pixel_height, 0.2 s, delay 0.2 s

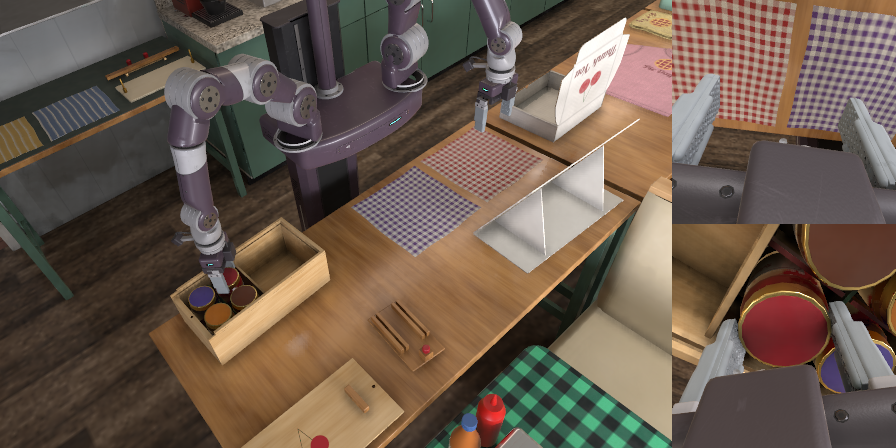R -385 978 794, 0 100 0, -4 0 -100, 67. L 341 809 1144, 0 100 0, -80 0 -60, 94. Base. Camera 1092, -7 71 70, 99 10 0

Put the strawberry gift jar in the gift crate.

R225277110500500500491 L492117283500500500500
